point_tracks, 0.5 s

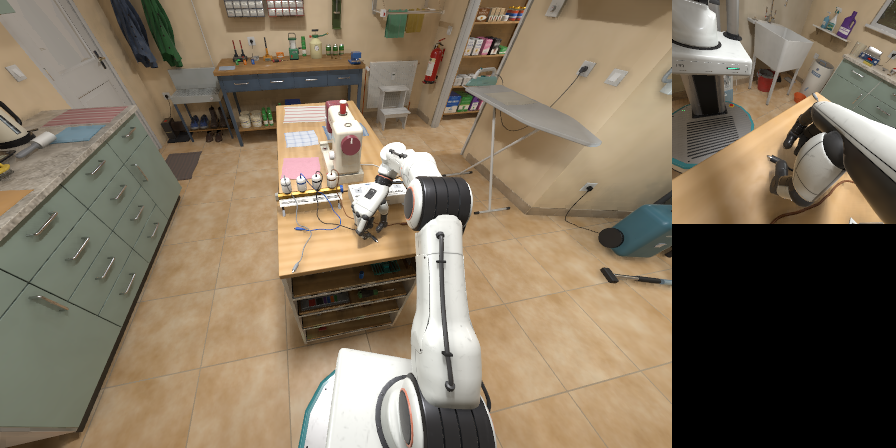R 143 41 859, 15 81 56, -82 42 -39, 12, tips 24 43 154, 25 90 157, 9 61 105, -14 57 94, -30 56 84. Camera 686, 0 -68 -74
0: (370.6, 207.1, 0.791)
1: (375.5, 232.0, 0.865)
2: (369.3, 235.6, 0.853)
3: (0.024, 0.043, 0.154)
4: (0.025, 0.090, 0.157)
5: (0.009, 0.061, 0.105)
6: (-0.014, 0.057, 0.094)
7: (-0.030, 0.056, 0.084)

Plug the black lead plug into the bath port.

0: (370.5, 209.8, 0.801)
1: (375.2, 234.2, 0.875)
2: (369.0, 237.7, 0.863)
5: (0.009, 0.062, 0.105)
7: (-0.030, 0.056, 0.085)
